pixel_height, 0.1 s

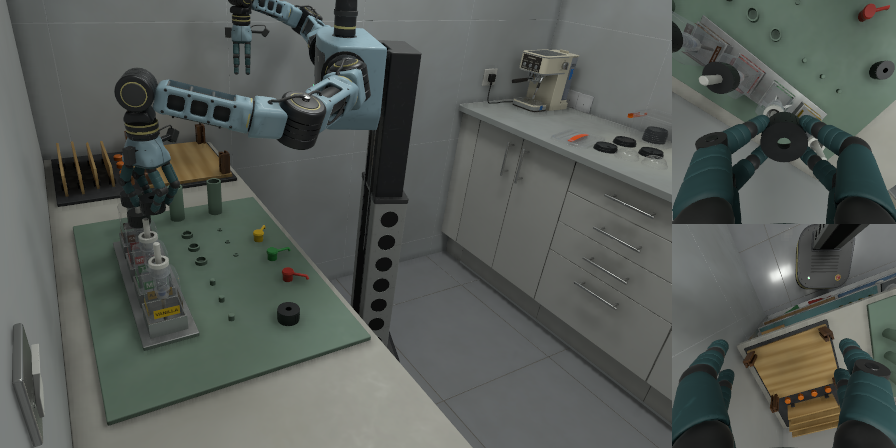R -293 388 1777, 0 100 0, 14 0 -99, 112, tips 19 -66 131, 19 66 131, -19 66 131, -19 -66 131. L -340 475 923, 1 100 1, 91 -1 -42, 29, tips 19 23 131, 19 -22 131, -19 -23 131, -19 23 131. Base. Camera 736, 3 48 88, 100 -6 0

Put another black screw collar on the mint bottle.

R242065348 L143203248499484501485t500493498i500512496m500513496r500488496 B500500500
